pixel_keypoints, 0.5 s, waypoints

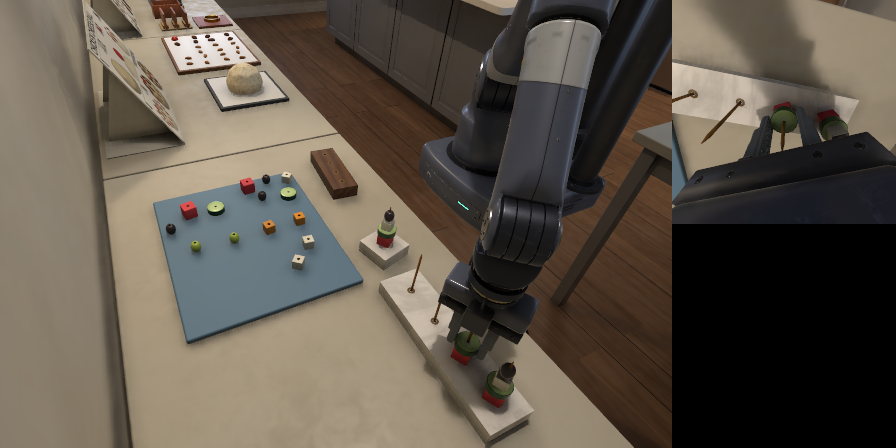R 195 173 608, -4 75 66, 81 42 -42, 35. Base. Camera 590, 5 -75 -66

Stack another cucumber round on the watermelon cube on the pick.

R654596500609656504652692496 B500500500
